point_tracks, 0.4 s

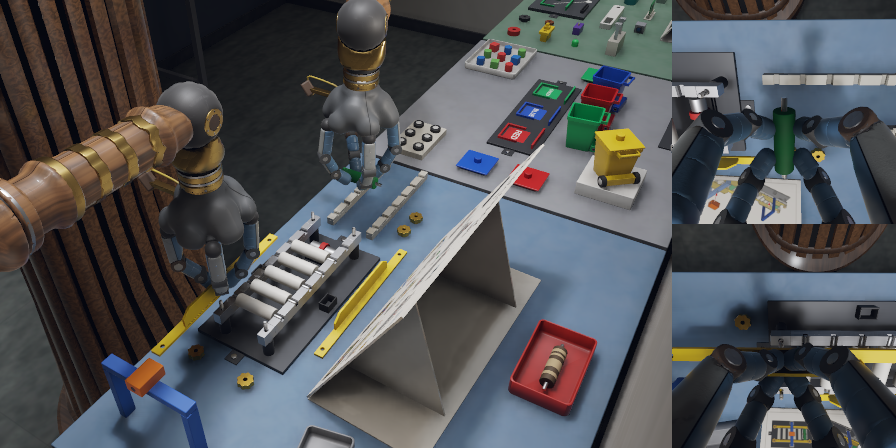R -174 83 1020, 3 77 63, 97 -16 16, 5, tips 0 -12 178, 12 0 178, 0 13 178, -12 0 178. L 43 -91 1234, 1 79 61, -22 -60 77, 30, tips 0 26 177, 25 0 177, 1 -24 177, -25 1 177. Base. Camera 827, -3 -77 -63
0: (207.5, 216.0, 0.944)
1: (210.8, 279.6, 1.018)
2: (227.4, 276.7, 1.022)
3: (0.000, -0.012, 0.178)
4: (0.012, 0.000, 0.178)
5: (0.000, 0.013, 0.178)
6: (-0.012, 0.000, 0.178)
10: (359.5, 114.7, 1.161)
11: (355.1, 165.9, 1.253)
12: (361.8, 180.8, 1.215)
13: (0.000, 0.026, 0.177)
14: (0.025, 0.000, 0.177)
15: (0.001, -0.024, 0.177)
16: (-0.025, 0.001, 0.177)
base: (0.000, 0.000, 0.000)

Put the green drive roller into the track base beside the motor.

0: (207.3, 216.3, 0.944)
1: (212.3, 279.6, 1.018)
2: (225.6, 277.2, 1.021)
3: (-0.001, 0.001, 0.170)
4: (-0.002, 0.009, 0.170)
5: (0.009, -0.002, 0.170)
6: (0.004, -0.010, 0.168)
10: (328.8, 146.9, 1.100)
11: (325.2, 202.9, 1.183)
12: (329.5, 214.2, 1.154)
13: (0.000, 0.017, 0.173)
14: (0.012, 0.003, 0.171)
15: (-0.002, -0.012, 0.171)
16: (-0.011, -0.001, 0.171)
